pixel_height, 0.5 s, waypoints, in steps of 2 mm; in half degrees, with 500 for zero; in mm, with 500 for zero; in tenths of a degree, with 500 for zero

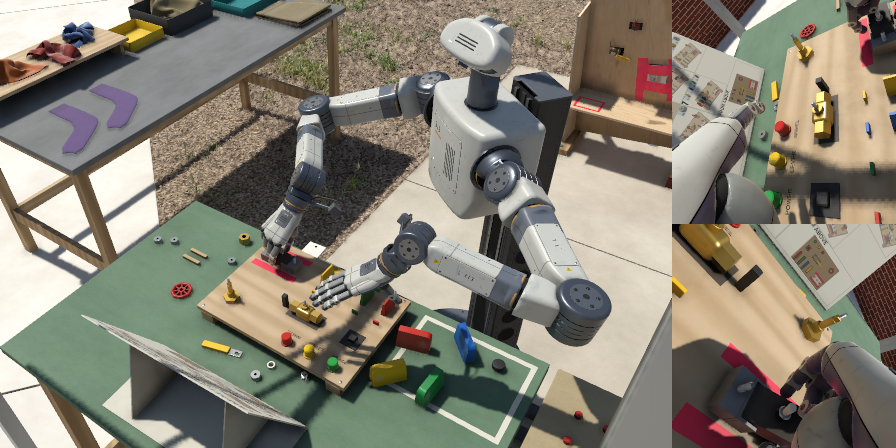R -177 1102 1161, -18 98 13, -56 0 -83, 28, tips 15 17 124, 15 77 125, 7 43 74, -10 40 66, -21 39 60. L 30 1006 904, 0 100 0, 100 0 -8, 96, tips 17 31 114, 27 -143 97, 4 -154 102, -18 -145 97, -38 -123 85. Base. Camera 2013, -2 65 76, 100 3 0

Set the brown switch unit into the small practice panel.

R280254456499501498500t500500500i500501500m500500500r500500500l499501499 L361301503t500501499i500500500l500499499 B500500500
